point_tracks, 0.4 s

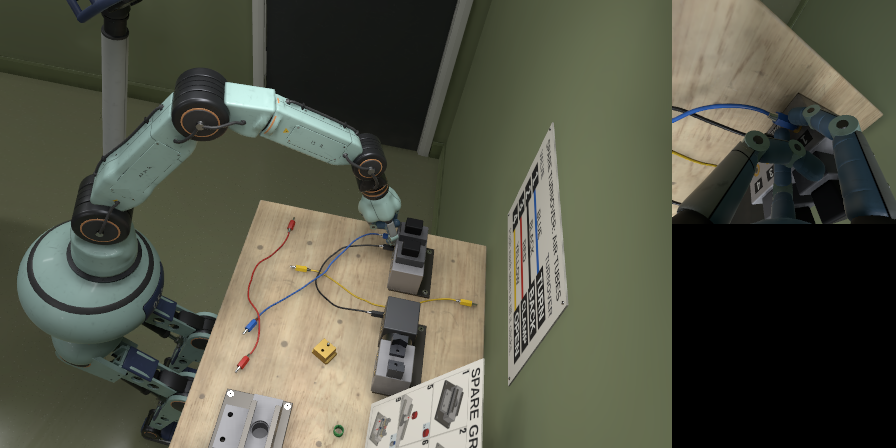R 121 25 1417, 23 65 72, 97 -8 -23, 23, tips 0 28 101, 14 6 145, -14 5 145. Camera 1137, 10 -64 -76
0: (377.1, 199.2, 1.330)
1: (377.2, 234.4, 1.422)
2: (395.1, 233.0, 1.412)
3: (0.000, 0.028, 0.101)
4: (0.014, 0.006, 0.145)
5: (-0.014, 0.005, 0.145)

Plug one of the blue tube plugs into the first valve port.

0: (356.6, 198.3, 1.348)
1: (368.1, 234.2, 1.433)
2: (386.8, 230.8, 1.412)
4: (0.015, 0.006, 0.145)
5: (-0.021, 0.006, 0.146)
